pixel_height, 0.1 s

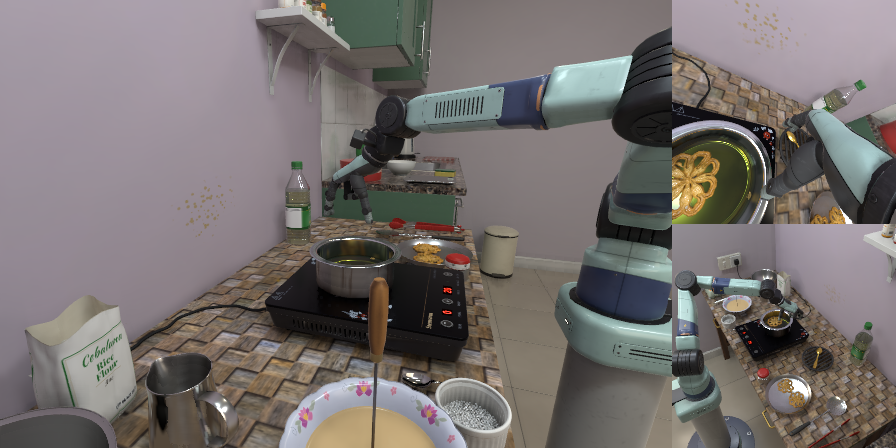R 28 186 744, 0 100 1, -77 0 64, 96, tips 16 -10 124, 24 103 125, 6 104 125, -10 40 66, -21 39 59. Camera 380, 0 27 96, 100 0 0

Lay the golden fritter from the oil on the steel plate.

R348218196499497499500t500500500i500500500r500500500l500499499
